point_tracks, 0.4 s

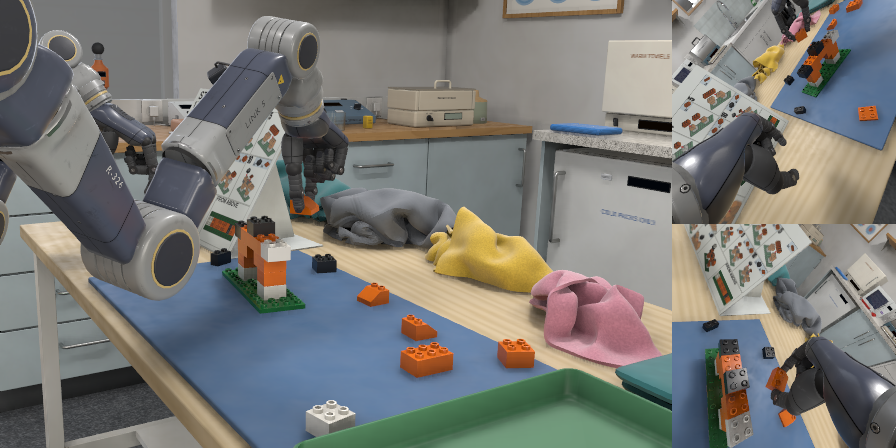R -44 -35 1061, -2 97 23, 32 -21 92, 16, tips 15 25 124, 15 67 126, 6 45 63, -10 43 56, -22 42 51. L -334 -59 1237, -2 98 21, -100 -1 0, 25, tips 15 -19 124, 15 -75 125, 6 -44 74, -10 -40 66, -21 -39 59. Base. Camera 338, 2 -98 -22
0: (304.7, 111.8, 1.034)
1: (299.0, 200.5, 1.044)
2: (308.3, 195.9, 1.078)
3: (0.015, 0.025, 0.124)
4: (0.015, 0.067, 0.126)
5: (0.006, 0.045, 0.063)
6: (-0.010, 0.043, 0.056)
7: (-0.022, 0.042, 0.051)
10: (127.1, 112.7, 1.212)
11: (116.4, 186.7, 1.237)
12: (144.3, 187.1, 1.237)
13: (0.015, -0.019, 0.124)
14: (0.015, -0.075, 0.125)
15: (0.006, -0.044, 0.074)
16: (-0.010, -0.040, 0.066)
17: (-0.021, -0.039, 0.059)
base: (0.000, 0.000, 0.000)

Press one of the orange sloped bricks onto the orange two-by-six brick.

0: (294.7, 112.9, 1.024)
1: (289.1, 201.4, 1.042)
2: (298.3, 199.2, 1.059)
3: (0.015, 0.034, 0.122)
4: (0.016, 0.058, 0.124)
5: (0.006, 0.045, 0.062)
6: (-0.011, 0.043, 0.056)
10: (127.1, 112.7, 1.212)
11: (116.4, 186.7, 1.237)
12: (144.2, 187.1, 1.237)
13: (0.016, -0.019, 0.124)
